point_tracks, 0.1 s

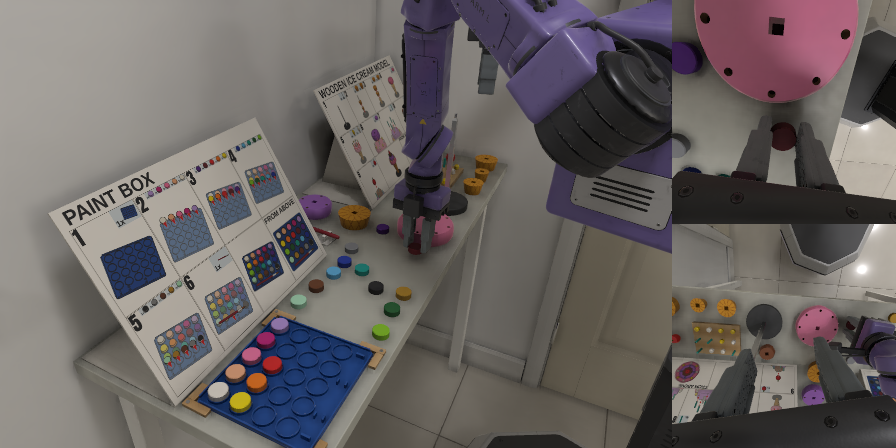R 292 -274 962, 0 87 50, -23 49 -84, 60. L 160 35 975, 0 86 50, 84 28 -48, 27. Base. Camera 1335, 0 -87 -50
0: (495.0, 15.7, 0.902)
1: (484.6, 77.2, 0.996)
2: (485.5, 87.3, 0.928)
10: (421.6, 186.1, 0.915)
11: (427.2, 244.5, 0.964)
12: (405.7, 237.6, 0.987)
base: (0.000, 0.000, 0.000)

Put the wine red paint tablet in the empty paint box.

0: (495.0, 15.7, 0.901)
1: (484.6, 77.2, 0.995)
2: (485.5, 87.3, 0.928)
10: (415.6, 181.1, 0.889)
11: (420.4, 241.1, 0.939)
12: (400.9, 234.4, 0.960)
